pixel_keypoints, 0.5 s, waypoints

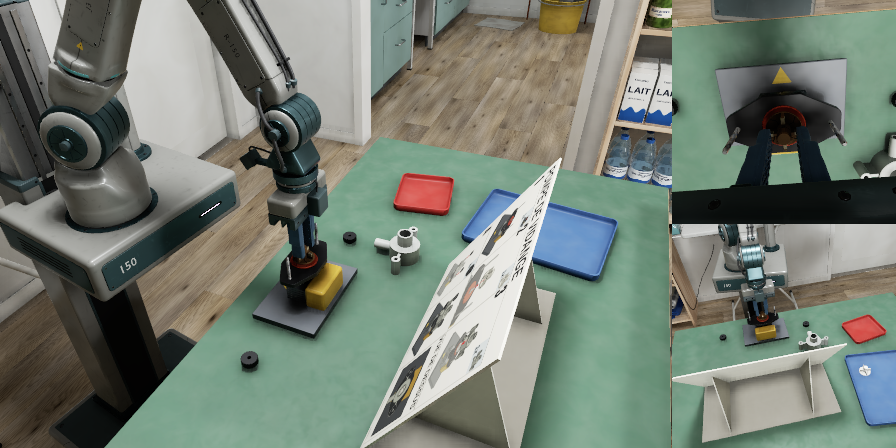R -55 35 906, 4 81 59, 42 -55 72, 23. Camera 674, -4 -81 -59

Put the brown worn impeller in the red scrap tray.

R460433498464529508469519489
